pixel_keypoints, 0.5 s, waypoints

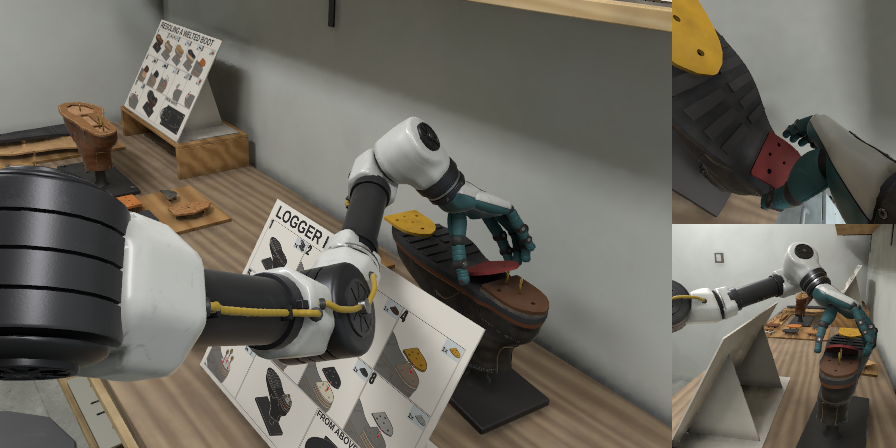R 227 63 914, 24 97 6, 83 -24 51, 87, tips 15 -4 124, 21 98 126, 4 98 125, -13 98 121, -28 98 106. Base. Camera 658, 4 -90 -44

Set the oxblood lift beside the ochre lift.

R631445500627574503671549496t499508501i501493501m499494500r501502500l500503498 B500500500
